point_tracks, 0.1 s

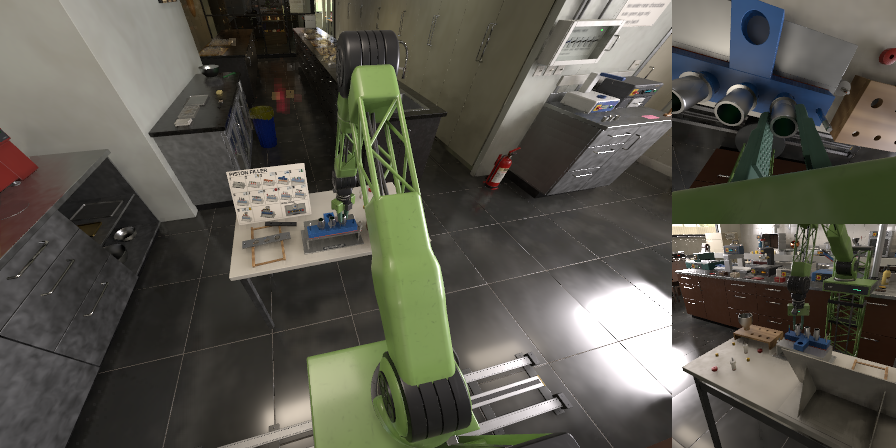R 34 -22 1112, 0 70 72, 73 -49 47, 29. Base. Camera 938, 0 -69 -72
0: (342.4, 199.9, 1.026)
1: (338.2, 220.9, 1.101)
2: (345.3, 216.1, 1.124)
base: (0.000, 0.000, 0.000)

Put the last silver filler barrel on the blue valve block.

0: (342.3, 200.4, 1.028)
1: (339.1, 220.7, 1.105)
2: (344.4, 217.2, 1.123)
